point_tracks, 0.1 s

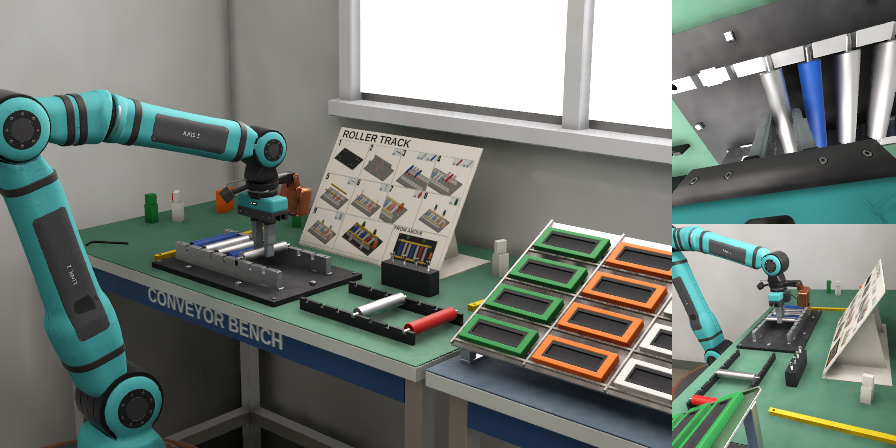R -155 55 2281, 1 97 25, -71 -17 68, 24. Base. Camera 1508, -1 -97 -25
0: (261.5, 194.3, 2.250)
1: (269.7, 250.8, 2.266)
2: (256.0, 246.9, 2.296)
base: (0.000, 0.000, 0.000)

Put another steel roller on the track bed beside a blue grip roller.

0: (261.4, 195.5, 2.251)
1: (265.9, 250.8, 2.275)
2: (259.7, 249.0, 2.289)
